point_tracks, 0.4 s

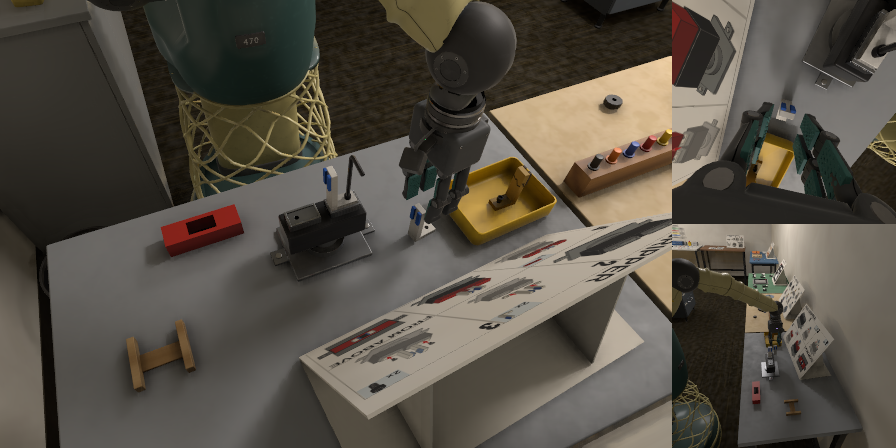R 133 -41 654, 0 58 81, -52 -70 50, 38. Camera 601, 0 -58 -81
0: (447.0, 130.6, 0.557)
1: (443.1, 208.2, 0.640)
2: (417.5, 180.4, 0.669)

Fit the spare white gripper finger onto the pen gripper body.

0: (444.7, 141.9, 0.572)
1: (440.1, 214.6, 0.657)
2: (417.4, 190.0, 0.683)
